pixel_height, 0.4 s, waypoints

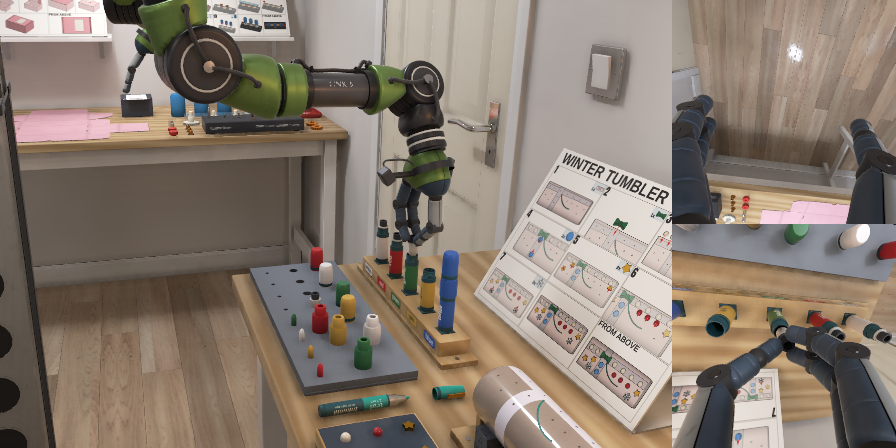R 139 396 1084, -9 98 17, -48 -19 86, 2, tips 0 -10 144, 12 10 146, -12 9 146. L -472 281 1875, 0 100 0, -93 0 -36, 126, tips 0 75 145, 12 -74 147, -12 -74 147. Base. Camera 519, 1 33 94, 100 -2 0

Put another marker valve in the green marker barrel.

R414237118500500500498t500506497i500492497m500493497 L155086238500500500500 B500500500
